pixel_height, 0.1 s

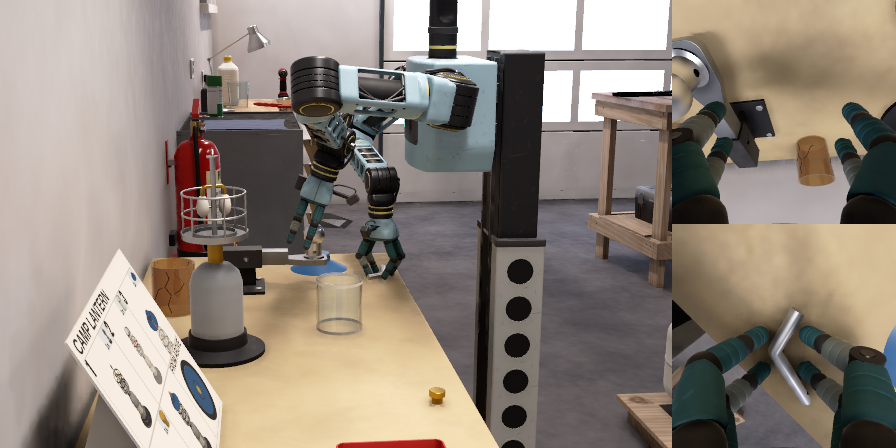R 106 599 2147, 0 100 0, -88 0 48, 25, tips 19 -20 131, 19 21 131, -19 21 131, -19 -21 131. L -75 462 1954, -34 94 2, -6 0 -100, 99, tips 19 58 131, 19 -57 131, -19 -57 132, -19 57 131. Base. Camera 614, 0 22 98, 100 0 0

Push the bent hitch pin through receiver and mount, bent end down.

R379270013500500500491t500506500i500495500m500495500r500505500 L301233151500500500499t500499500i500501500m500500500r500500500 B500500500
